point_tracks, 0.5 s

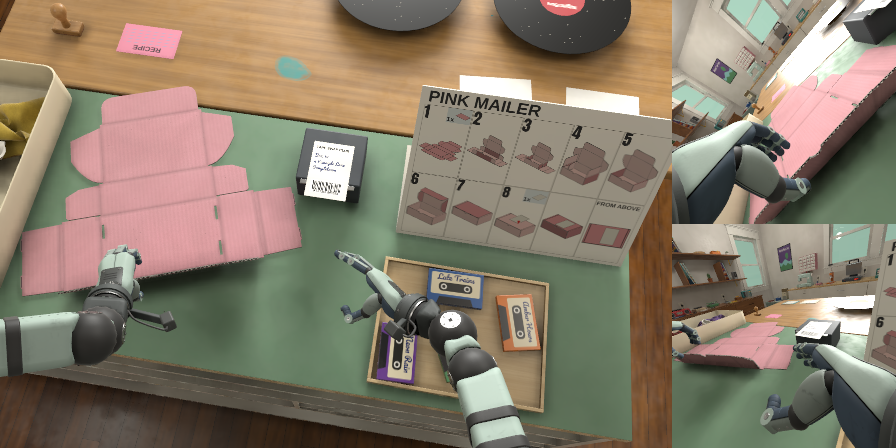R 6 120 1020, -85 29 45, -9 -91 41, 81, tips 14 17 91, 20 112 91, 4 114 97, -13 111 92. L -334 90 1046, -3 21 98, 18 96 -20, 44, tips 13 -11 105, 18 -68 105, 4 -68 105, -10 -68 102. Base. Camera 1100, 1 -38 -92
0: (404.6, 278.0, 0.966)
1: (341.7, 326.4, 0.999)
2: (335.8, 267.4, 1.040)
3: (0.014, 0.017, 0.091)
4: (0.020, 0.112, 0.091)
5: (0.004, 0.114, 0.097)
6: (-0.013, 0.111, 0.092)
10: (112.7, 266.3, 0.929)
11: (137.8, 295.6, 1.040)
12: (133.4, 258.1, 1.053)
13: (0.013, -0.011, 0.105)
14: (0.018, -0.068, 0.105)
15: (0.004, -0.068, 0.105)
16: (-0.010, -0.068, 0.102)
base: (0.000, 0.000, 0.000)

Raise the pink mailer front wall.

0: (406.9, 274.5, 0.975)
1: (344.3, 322.7, 1.007)
2: (338.4, 264.6, 1.049)
3: (0.013, 0.018, 0.091)
5: (0.004, 0.114, 0.098)
6: (-0.013, 0.110, 0.092)
10: (117.8, 262.5, 0.936)
11: (141.8, 292.6, 1.046)
12: (137.4, 255.3, 1.059)
13: (0.013, -0.011, 0.104)
base: (0.002, -0.001, 0.000)
